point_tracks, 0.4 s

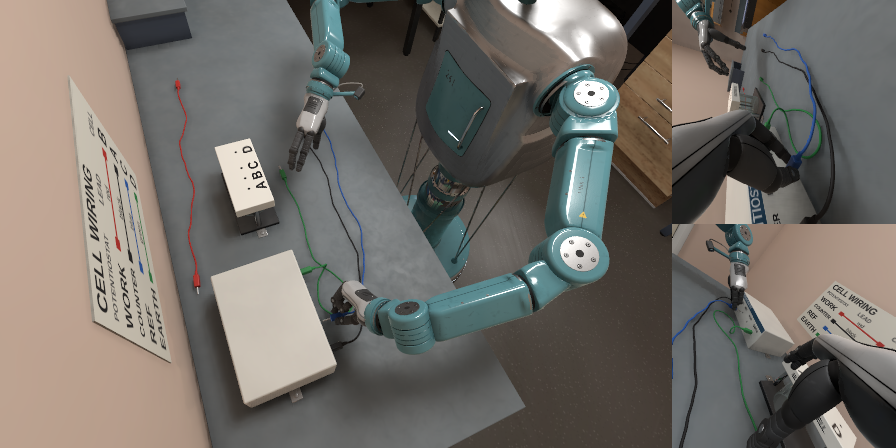R -71 -167 908, -19 74 65, -34 57 -75, 96, tips 15 -12 123, 21 106 124, 4 106 125. L 4 193 794, -48 58 66, 36 82 -45, 1, tips 15 -36 124, 16 -58 126, 7 -46 62. Base. Camera 1711, 6 -50 -87
0: (313.4, 107.8, 0.831)
1: (315.0, 144.2, 0.952)
2: (295.9, 164.9, 0.865)
3: (0.015, -0.012, 0.123)
4: (0.021, 0.106, 0.124)
5: (0.004, 0.106, 0.125)
10: (367.3, 287.9, 0.715)
11: (338.6, 318.5, 0.789)
12: (335.0, 309.5, 0.798)
13: (0.015, -0.036, 0.124)
14: (0.016, -0.058, 0.126)
15: (0.007, -0.046, 0.062)
base: (0.000, 0.000, 0.000)

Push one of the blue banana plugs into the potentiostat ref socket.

0: (313.3, 107.9, 0.831)
1: (315.0, 144.3, 0.952)
2: (295.8, 165.0, 0.865)
10: (365.6, 286.6, 0.715)
11: (337.1, 318.2, 0.788)
12: (333.3, 309.6, 0.797)
13: (0.017, -0.053, 0.118)
14: (0.018, -0.042, 0.120)
